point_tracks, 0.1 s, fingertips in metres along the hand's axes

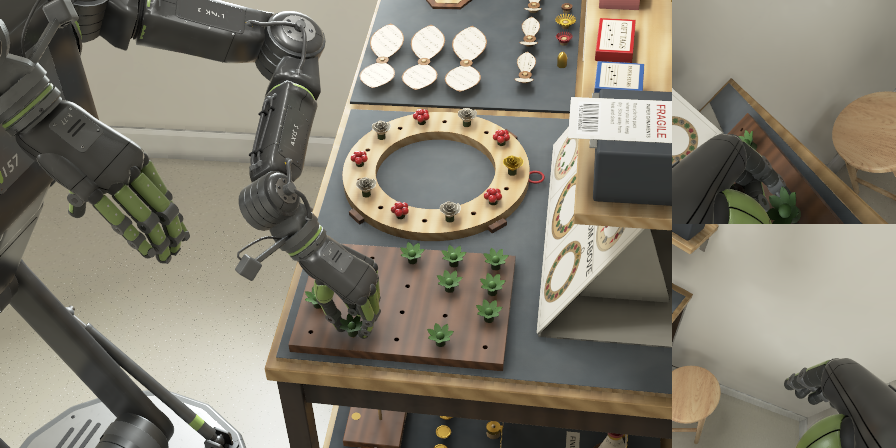R -205 -3 1091, 9 73 68, 90 23 -37, 96, tips 15 -12 123, 21 106 124, 4 106 125, -13 107 122, -28 104 102. L 23 145 1573, 13 74 65, -89 -21 42, 9, tips 15 -29 124, 16 -63 125, 6 -43 73, -10 -41 65, -21 -39 59. Base. Camera 1217, -9 -73 -68
0: (95.6, 122.6, 1.010)
1: (76.4, 206.3, 1.113)
2: (175.3, 233.7, 1.070)
3 thumb: (0.015, -0.012, 0.123)
4 index: (0.021, 0.106, 0.124)
5 middle: (0.004, 0.106, 0.125)
6 ring: (-0.013, 0.107, 0.122)
7 little: (-0.028, 0.104, 0.102)
10: (340.1, 264.9, 1.495)
11: (342.0, 323.8, 1.579)
12: (360.5, 328.9, 1.567)
13 thumb: (0.015, -0.029, 0.124)
14 index: (0.016, -0.063, 0.125)
15 middle: (0.006, -0.043, 0.073)
16 ring: (-0.010, -0.041, 0.065)
17 little: (-0.021, -0.039, 0.059)
base: (0.000, 0.000, 0.000)

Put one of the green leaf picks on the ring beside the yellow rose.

0: (95.5, 122.5, 1.010)
1: (76.3, 206.2, 1.113)
2: (175.2, 233.5, 1.070)
10: (339.9, 264.0, 1.493)
11: (342.9, 323.2, 1.577)
12: (359.3, 327.8, 1.567)
13 thumb: (0.015, -0.030, 0.124)
14 index: (0.016, -0.062, 0.125)
15 middle: (0.006, -0.044, 0.075)
16 ring: (-0.010, -0.041, 0.066)
17 little: (-0.021, -0.039, 0.060)
